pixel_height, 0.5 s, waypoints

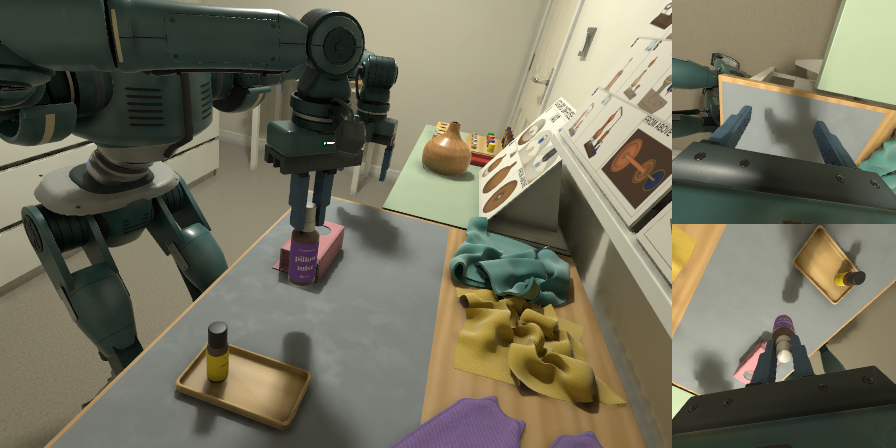R -3 247 475, 0 100 -1, -81 0 -59, 20. L 103 320 875, 0 100 0, 94 0 -33, 87. Base. Camera 412, 6 47 88, 99 -14 0

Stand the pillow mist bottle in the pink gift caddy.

R328173156500500500490 L361169092
